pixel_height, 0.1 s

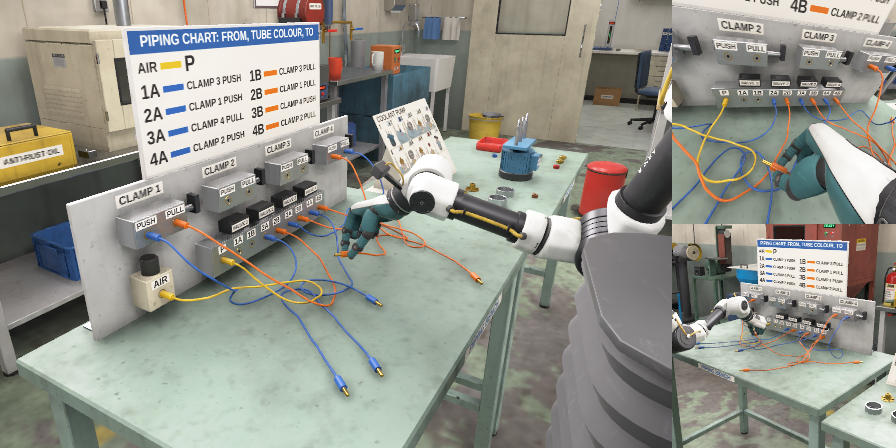R 29 447 942, -41 88 -25, -52 0 86, 0, tips 16 36 124, 16 58 125, 7 45 63, -10 43 56, -22 42 51. Base. Camera 528, 0 38 92, 100 -1 0

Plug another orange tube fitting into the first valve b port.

R345247084501516499499t501511497i502489496m500500500r500500500l500500500 B500500500
